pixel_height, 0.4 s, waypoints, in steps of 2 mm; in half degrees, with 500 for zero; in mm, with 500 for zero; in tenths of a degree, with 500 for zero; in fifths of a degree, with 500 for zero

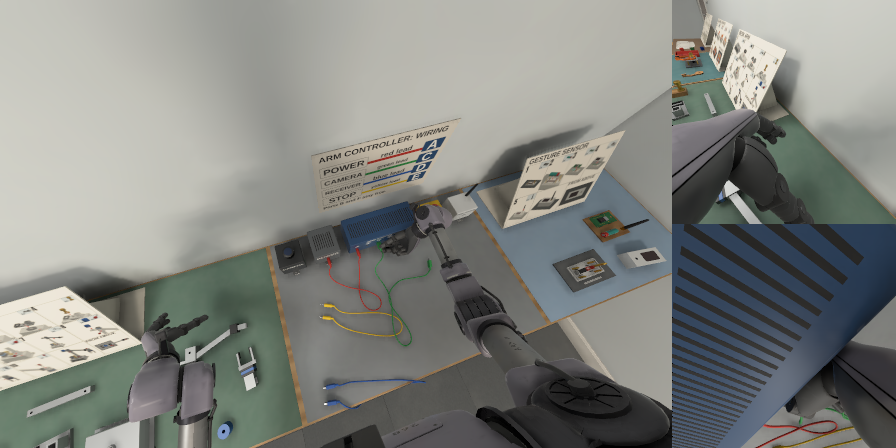R 179 813 284, -94 24 -25, 27 96 -10, 2, tips 11 40 124, 21 56 126, 5 57 126, -12 44 56, -28 40 51. L -415 664 21, 11 79 60, 99 -15 2, 96, tips 15 12 123, 26 -105 124, 5 -106 125, -16 -106 122, -40 -102 103. Base. Head -18 65. Camera 1656, 0 91 42, 100 0 0

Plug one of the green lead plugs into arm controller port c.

R381245421500500500498t504496499i501507499m500504498r500498506l501498507 L182317497500500500500t500500500 B500500500
